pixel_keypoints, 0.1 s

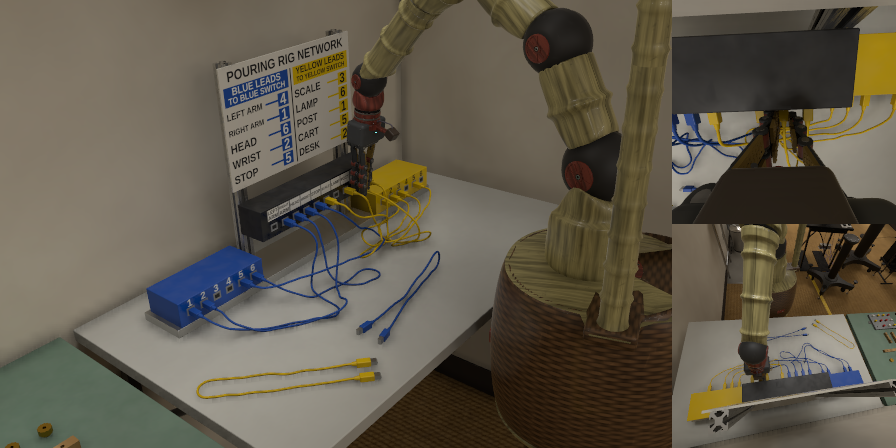R 67 -99 1807, -4 86 51, 65 -37 66, 13. Base. Camera 864, -6 -89 -44

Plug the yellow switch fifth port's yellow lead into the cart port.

R526373502519440504525435501 B500500500
